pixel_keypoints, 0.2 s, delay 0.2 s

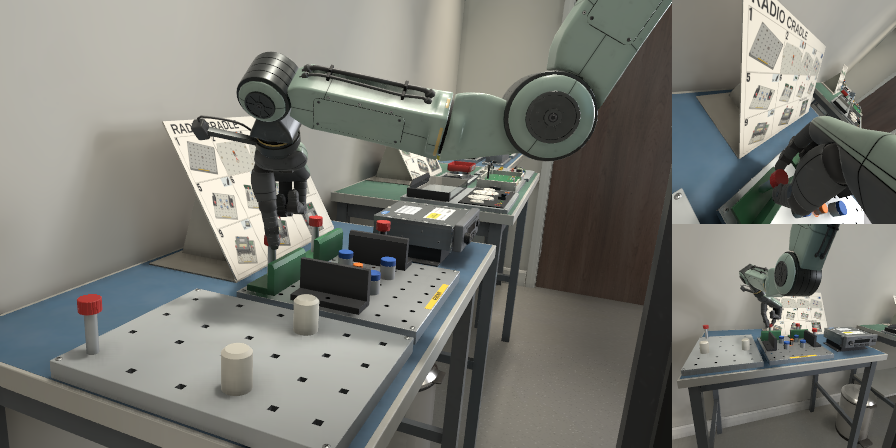R -101 16 881, -2 97 24, 7 -24 97, 8, tips 15 36 149, 28 72 150, 8 54 83, -13 50 74. Base. Camera 1157, 5 -97 -24

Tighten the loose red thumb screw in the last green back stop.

R437402500434517497438509502t507497499i493504500m500500500r500500500
